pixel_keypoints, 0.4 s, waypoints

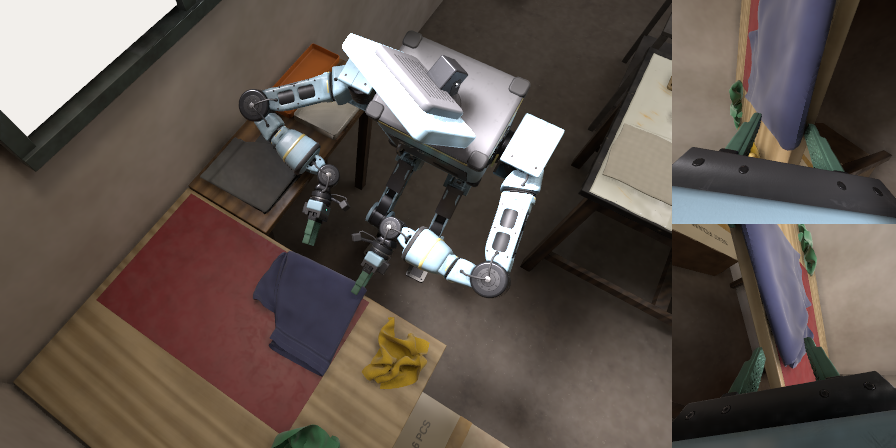R -82 52 1441, -28 96 -5, -20 -11 -97, 55. L 67 195 1397, -50 86 9, 25 5 97, 61. Base. Camera 1364, 0 -44 -90

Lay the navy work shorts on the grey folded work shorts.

R483468500476525500469522500 L541544500523593496518596504
